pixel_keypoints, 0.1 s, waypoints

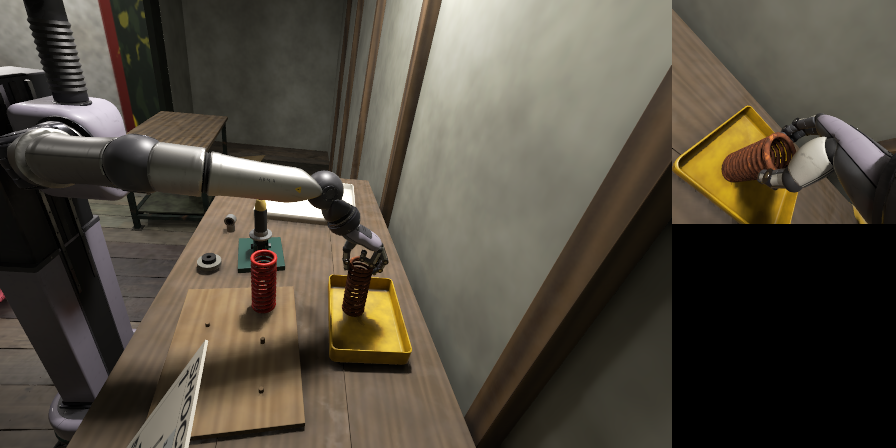R 54 92 673, -12 86 50, 99 9 8, 45, tips 13 9 105, 20 67 105, 5 67 106, -9 35 47. Base. Camera 539, 12 -86 -50

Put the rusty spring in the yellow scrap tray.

R534490503512560503535564502t501500500i500499500m500499500r500500500 B500500500
